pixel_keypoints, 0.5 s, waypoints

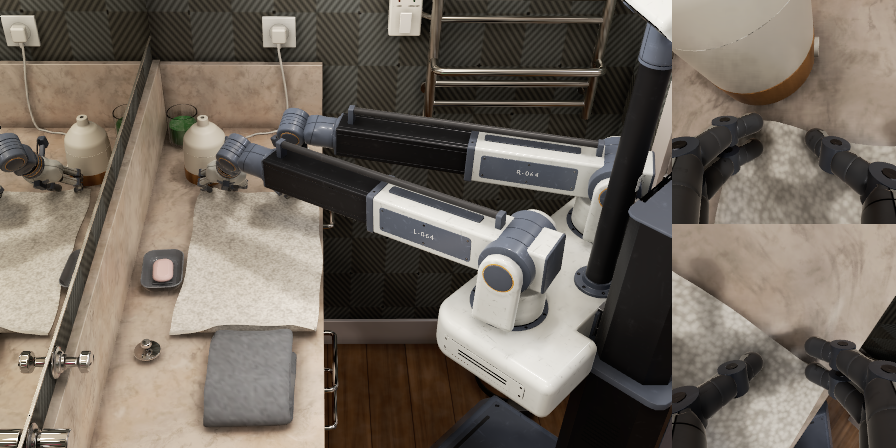R -98 -89 2135, -3 50 86, 74 -57 35, 32, tips 0 -25 145, 12 24 147, -12 24 147. L -281 -92 2130, -26 25 93, 96 13 23, 32, tips 0 25 145, 12 -24 147, -12 -24 147. Camera 1308, 1 -78 -63

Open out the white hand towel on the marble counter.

R465390493458441493468428492t500512497i500490498m500491498 L395406494394433494372432491t500500500i500500500m500500500
